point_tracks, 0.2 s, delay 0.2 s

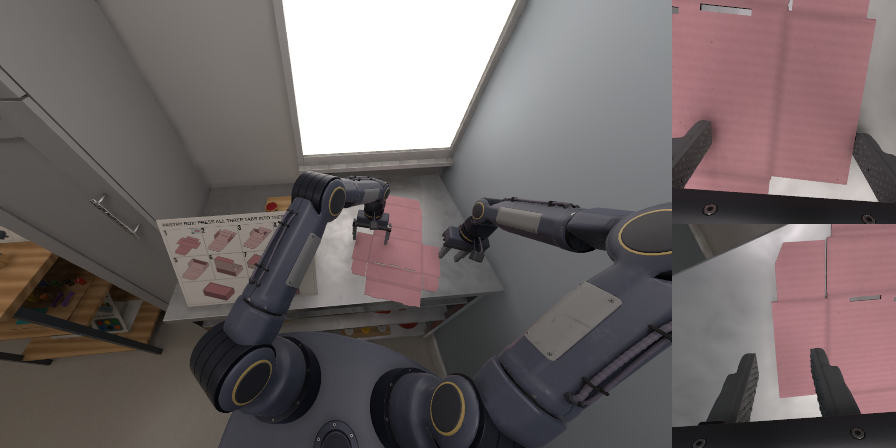R 371 105 733, -8 60 79, -97 -22 7, 40. L 133 58 875, 1 75 66, -97 -14 17, 110. Base. Head 12 52. Camera 740, 0 -62 -79
0: (468.7, 234.6, 0.638)
1: (457.6, 257.3, 0.731)
2: (439.1, 253.1, 0.735)
10: (372.3, 213.9, 0.795)
11: (352.7, 235.3, 0.886)
12: (386.0, 240.4, 0.863)
base: (0.000, 0.000, 0.000)
head: (0.217, 0.901)

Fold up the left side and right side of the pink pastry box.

0: (471.5, 237.2, 0.647)
1: (460.3, 259.2, 0.741)
2: (442.0, 255.0, 0.745)
10: (379.1, 214.0, 0.792)
11: (358.8, 235.4, 0.882)
12: (392.5, 240.5, 0.860)
base: (0.000, 0.000, -0.001)
